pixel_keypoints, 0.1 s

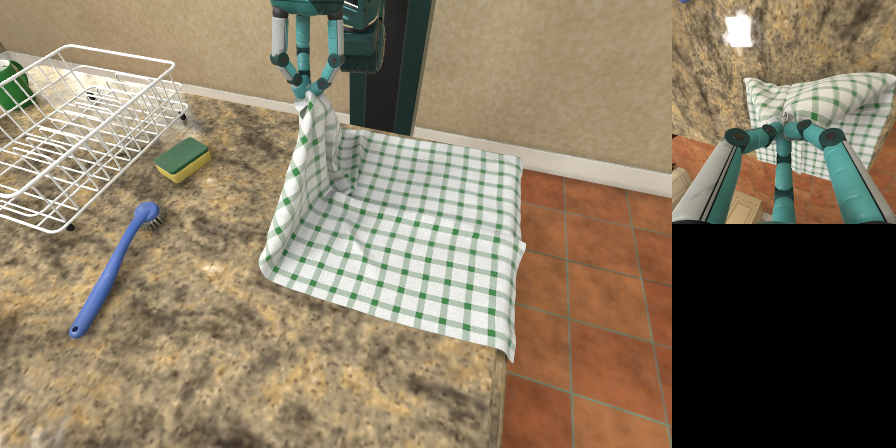R -43 -198 508, -5 82 57, 76 -34 56, 2, tips 0 -9 152, 8 5 151, -8 5 151. Camera 498, -4 -61 -79

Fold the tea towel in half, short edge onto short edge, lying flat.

R495146476478300455507292493t500530479i469482472m532481471
